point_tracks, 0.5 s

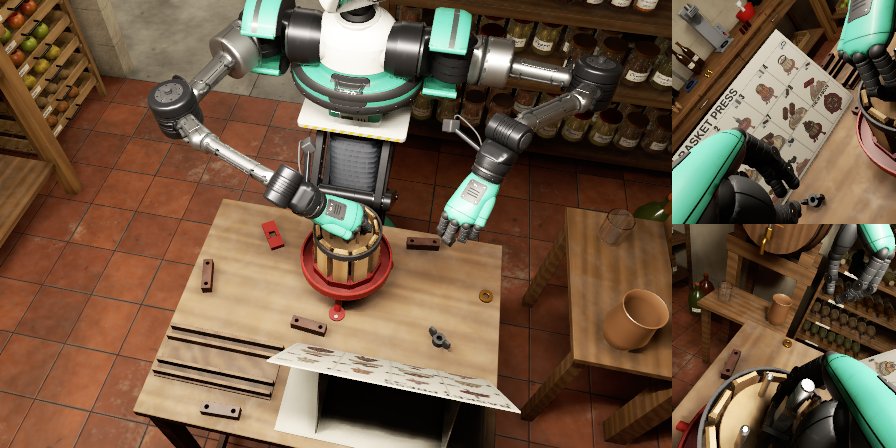R 26 2 1155, 8 33 94, 97 18 -15, 26, tips 15 24 125, 24 65 126, 6 66 125, -10 43 56, -22 42 51. L 226 16 1068, 0 59 80, 60 -64 48, 9, tips 15 -35 124, 24 -58 126, 7 -58 125, -10 -40 66, -21 -39 60. Base. Camera 1146, 0 -59 -81
0: (343.6, 203.4, 1.042)
1: (336.7, 222.2, 1.158)
2: (358.0, 226.1, 1.151)
3: (0.015, 0.024, 0.125)
4: (0.024, 0.065, 0.126)
5: (0.006, 0.066, 0.125)
6: (-0.010, 0.043, 0.056)
7: (-0.022, 0.042, 0.051)
10: (462.7, 191.9, 0.971)
11: (454.6, 226.6, 1.075)
12: (447.3, 236.1, 1.061)
13: (0.015, -0.035, 0.124)
14: (0.024, -0.058, 0.126)
15: (0.007, -0.058, 0.125)
16: (-0.010, -0.040, 0.066)
17: (-0.021, -0.039, 0.060)
base: (0.000, 0.000, 0.000)

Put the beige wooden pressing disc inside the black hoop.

0: (343.2, 196.9, 1.018)
1: (332.8, 216.2, 1.136)
2: (361.3, 221.4, 1.127)
3: (0.015, 0.017, 0.125)
4: (0.023, 0.075, 0.126)
5: (0.006, 0.074, 0.125)
6: (-0.010, 0.042, 0.057)
7: (-0.022, 0.041, 0.052)
10: (462.9, 191.9, 0.971)
11: (454.8, 226.6, 1.075)
12: (447.4, 236.1, 1.061)
13: (0.016, -0.034, 0.124)
16: (-0.010, -0.040, 0.065)
